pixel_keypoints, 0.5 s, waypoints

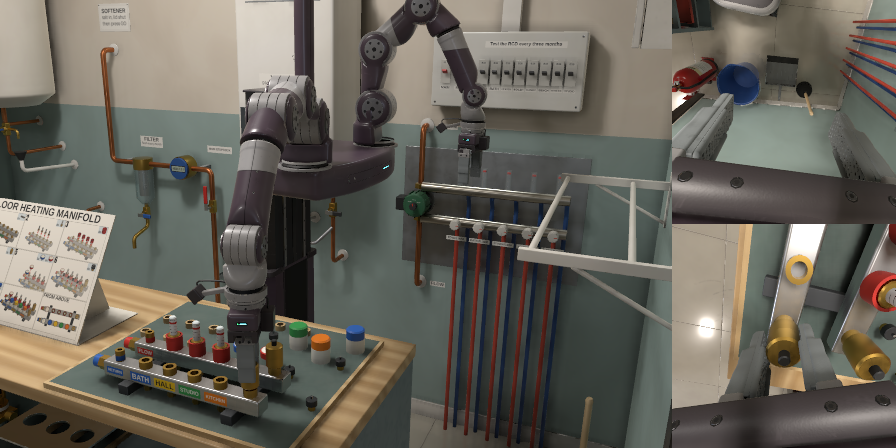R -149 249 1059, -1 96 28, 2 -28 96, 31. L 376 -136 1742, -1 96 28, 50 -24 83, 94. Base. Camera 1505, 0 -96 -28

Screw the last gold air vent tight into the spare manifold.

R410618498407717518419714479 L634363500 B501500501
